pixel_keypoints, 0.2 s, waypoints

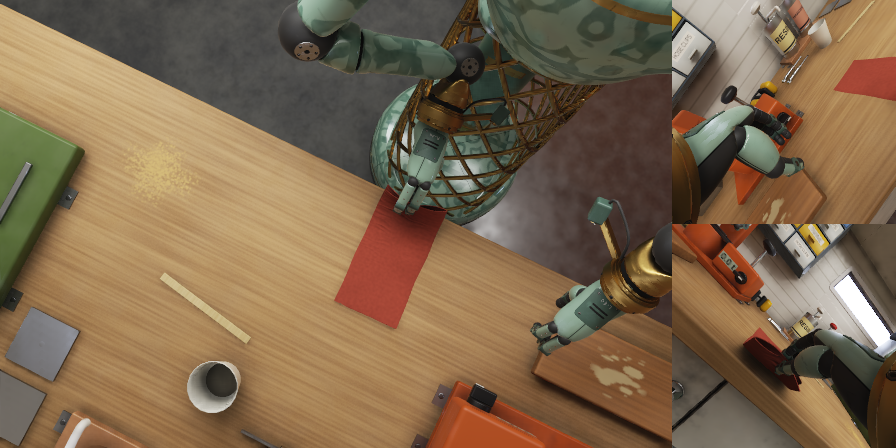R 108 -37 919, -21 56 81, -36 72 -59, 0, tips 13 45 103, 18 57 105, 3 59 106. L 274 117 803, -3 15 99, 64 -76 14, 31, tips 13 -18 104, 18 -61 105, 3 -61 105. Camera 936, -1 -11 -99

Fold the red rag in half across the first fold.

R597401463573464474569477479t502509497i500491497m500496499 L754635500726611501701662500t500501499i500500500m500499500
